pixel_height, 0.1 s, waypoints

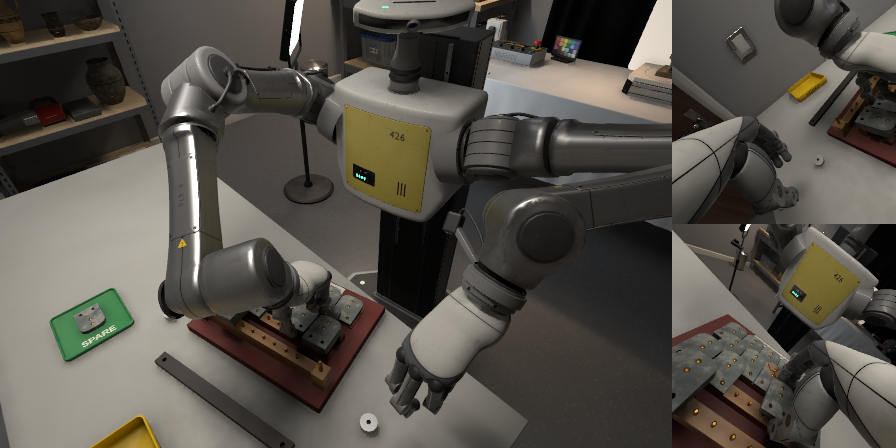R -76 529 398, -2 100 -1, 51 2 86, 53, tips 13 16 134, 26 85 136, 7 85 136, -10 44 66. L 92 462 240, 0 100 0, 79 0 61, 35, tips 14 -25 134, 25 -76 135, 7 -77 135, -11 -43 71. Base. Camera 589, -2 64 77, 100 4 0

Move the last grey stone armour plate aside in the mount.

R301312065500500500486t500503500i500498500m500499500r500500500 L423382127500500500501t500500499i500500500m500500499r500500500 B500500500
